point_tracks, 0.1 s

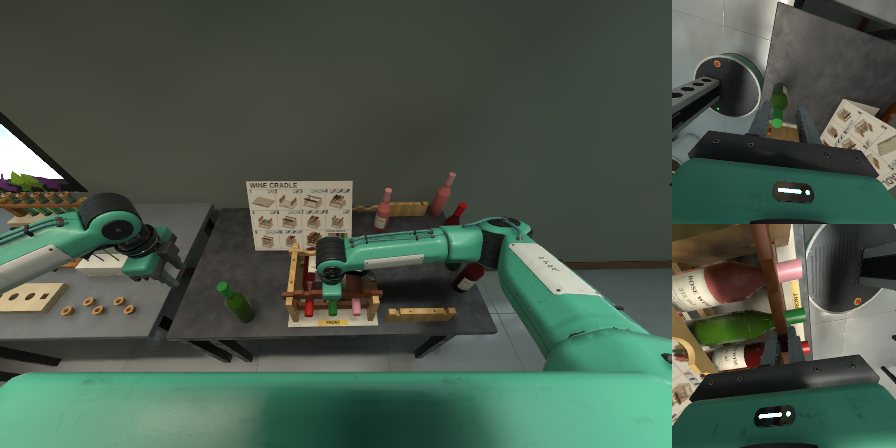R -11 209 670, 0 65 76, 2 76 -65, 12. L -398 124 557, 0 65 76, -10 -76 65, 37. Base. Head 0 49. Camera 827, 0 -65 -76
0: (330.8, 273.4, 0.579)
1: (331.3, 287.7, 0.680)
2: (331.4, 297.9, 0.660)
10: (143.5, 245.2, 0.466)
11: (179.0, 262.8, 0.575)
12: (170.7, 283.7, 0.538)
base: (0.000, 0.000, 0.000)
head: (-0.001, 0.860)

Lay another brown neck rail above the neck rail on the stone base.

0: (331.1, 274.5, 0.584)
1: (331.6, 290.4, 0.681)
2: (331.6, 296.8, 0.668)
10: (143.4, 245.2, 0.466)
11: (178.9, 262.9, 0.575)
12: (170.6, 283.7, 0.538)
head: (0.001, 0.862)
